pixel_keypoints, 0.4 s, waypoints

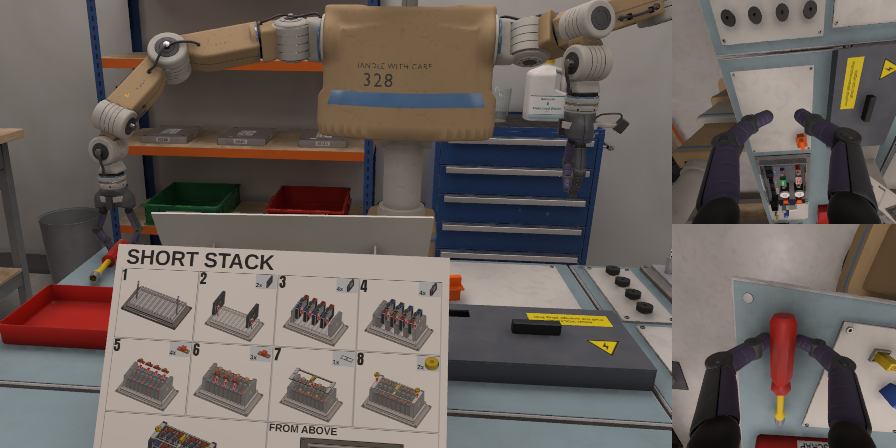R -515 52 1465, 0 95 32, 100 0 1, 24, tips 0 -22 146, 0 19 145. L 456 -71 1194, -1 95 32, -13 32 -94, 24, tips 0 20 146, 0 -20 146. Base. Camera 537, 1 -95 -32

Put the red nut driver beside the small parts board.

R279460500275532500296532500t500497500i500503500 L740353500734450498729439502t500500500i500500500 B500500500
